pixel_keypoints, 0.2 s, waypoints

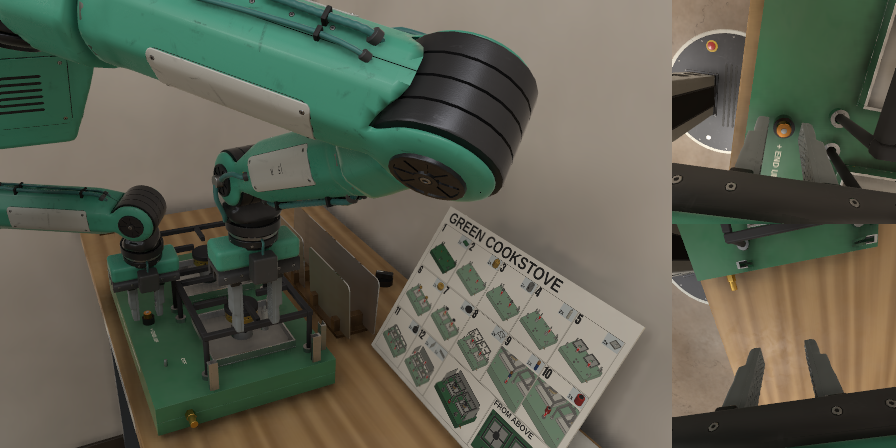R -109 127 866, -3 90 43, 89 -17 41, 40. L -338 154 1135, -10 82 56, 89 -17 42, 30. Base. Camera 717, 3 -91 -42

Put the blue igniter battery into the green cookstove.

R417520500399644500440630500 L308547500 B500500500
